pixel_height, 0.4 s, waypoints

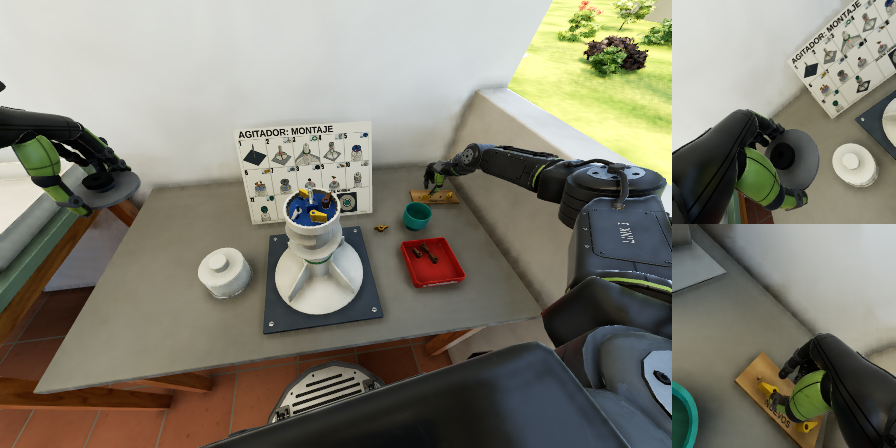R 336 534 614, 0 100 0, -27 0 96, 10, tips 15 29 124, 15 64 125, 7 43 74, -9 40 65, -22 39 59. L -352 221 258, 0 100 0, 8 0 -100, 80, tips 15 -3 125, 20 -99 126, 4 -97 125, -12 -94 121, -28 -95 107. Camera 581, 0 77 64, 100 0 0

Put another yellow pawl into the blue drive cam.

R428189040500502500501t500499500i500500500m500500500r500500500l500500500 L100186361500500500485t502478500i499509502m500511500r500500500l500499500
